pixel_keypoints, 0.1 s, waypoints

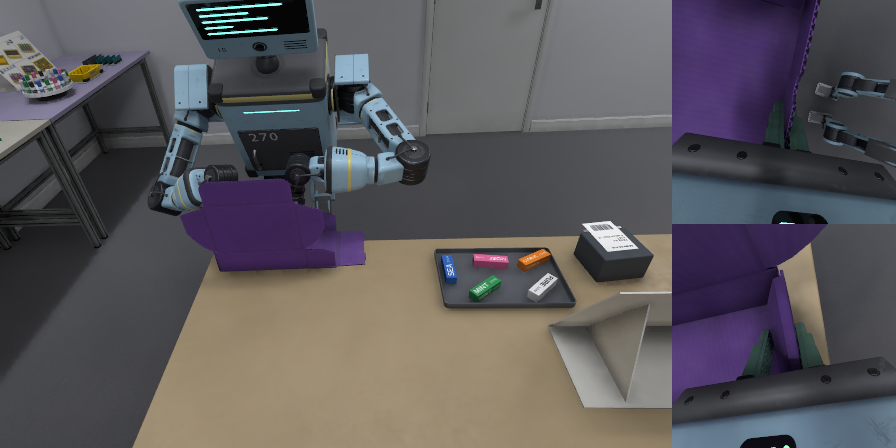R -306 78 1191, 5 99 11, -100 4 4, 30. L -167 11 1274, -32 77 56, 1 -58 81, 3. Base. Camera 782, -6 -80 -60

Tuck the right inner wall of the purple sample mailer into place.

R385475498392539499382539498 L454457499444503497443506503 B500500500
